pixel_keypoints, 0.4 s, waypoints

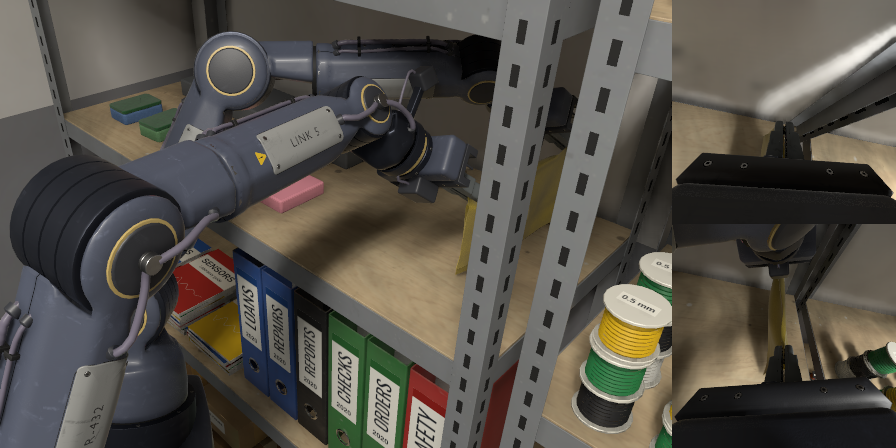R 175 -41 804, 72 33 61, 64 5 -77, 2. L 345 -124 937, 72 33 62, 64 5 -77, 3. Camera 1485, 1 -85 -53

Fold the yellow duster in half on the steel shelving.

R575395500628451498639451502 L685322500733374502722376499
